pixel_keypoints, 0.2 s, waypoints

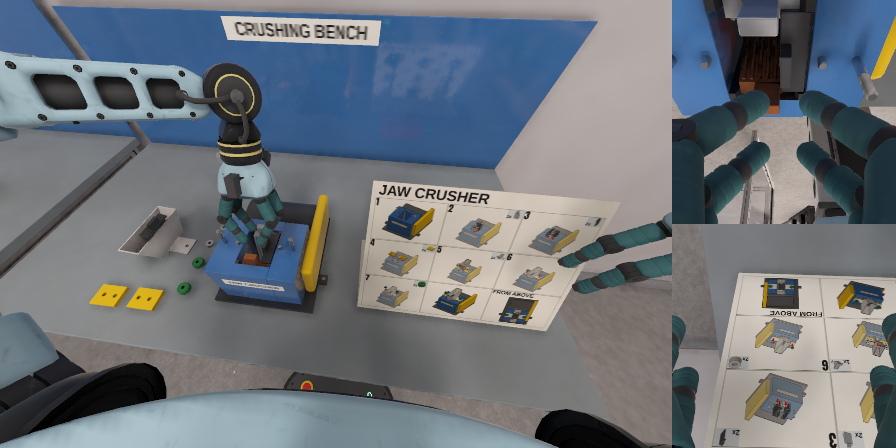R 387 69 294, 0 61 79, -100 -7 5, 112, tips 19 -66 131, 19 66 131, -19 66 131, -19 -66 131. L -148 14 414, -4 84 54, 99 11 -8, 17, tips 19 17 131, 19 -16 131, -19 -17 131, -19 16 132. Camera 546, 0 -61 -80

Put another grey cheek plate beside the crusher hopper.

R896492500845583500740571500t500500500i500500500m500500500r500500500 L412423545428519512412516511t500500500i500501500m500500500r500500500
